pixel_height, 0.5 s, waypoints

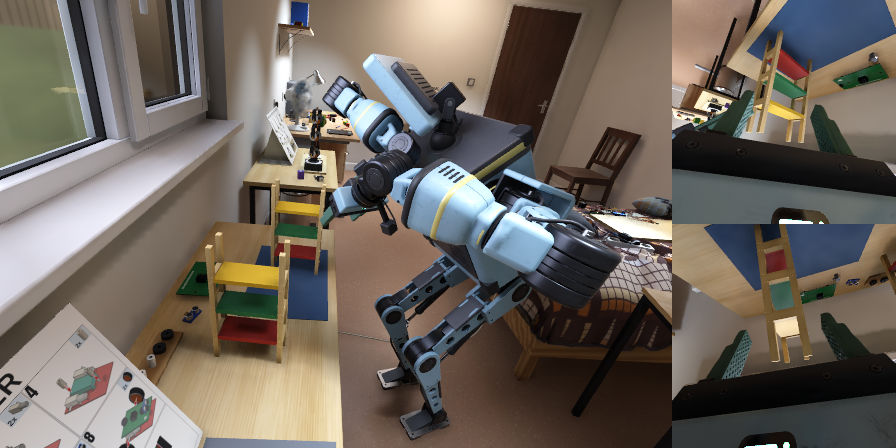R 48 342 859, -70 72 3, -4 1 -100, 86. L 41 333 714, -34 74 57, -86 0 -51, 70. Base. Camera 581, 4 44 90, 100 -10 0

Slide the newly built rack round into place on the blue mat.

R342195245500500500500 L339217248 B500500500
